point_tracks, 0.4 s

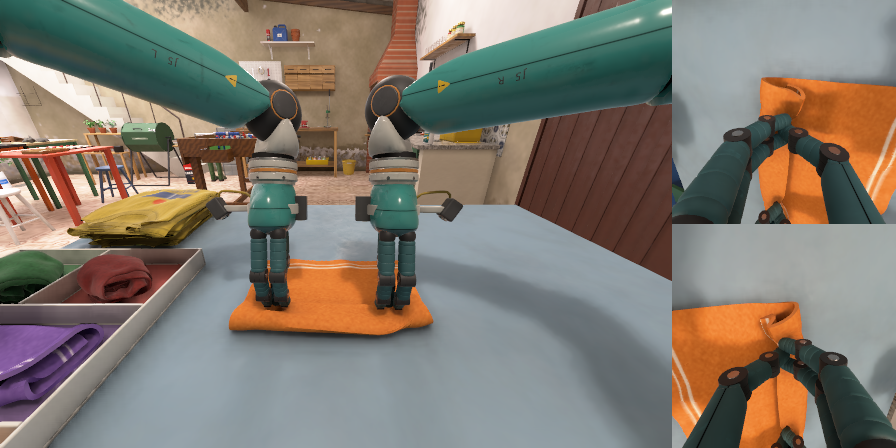R 70 96 317, 0 99 13, 0 13 -99, 0, tips 0 -2 145, 12 2 147, -12 1 147. L -80 95 322, 0 99 10, 1 -10 99, 0, tips 0 2 145, 12 0 147, -12 -1 147. Base. Head 0 24. Camera 251, 0 -91 -41
0: (391.2, 205.0, 0.302)
1: (386.6, 292.9, 0.327)
2: (389.8, 299.4, 0.307)
3: (0.000, -0.002, 0.145)
4: (0.012, 0.002, 0.147)
5: (-0.012, 0.001, 0.147)
10: (273.5, 204.3, 0.310)
11: (277.3, 291.1, 0.332)
12: (273.4, 297.0, 0.312)
13: (0.000, 0.002, 0.145)
14: (0.012, 0.000, 0.147)
15: (-0.012, -0.001, 0.147)
base: (0.000, 0.000, 0.000)
head: (0.000, 0.422)

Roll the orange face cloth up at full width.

0: (390.4, 204.7, 0.311)
1: (388.0, 294.3, 0.324)
2: (391.5, 299.4, 0.303)
3: (0.000, -0.005, 0.144)
4: (0.012, 0.004, 0.146)
5: (-0.012, 0.004, 0.146)
10: (275.0, 204.4, 0.319)
11: (276.6, 292.6, 0.329)
12: (272.7, 297.1, 0.309)
13: (0.000, -0.004, 0.142)
14: (0.012, 0.005, 0.144)
15: (-0.012, 0.004, 0.144)
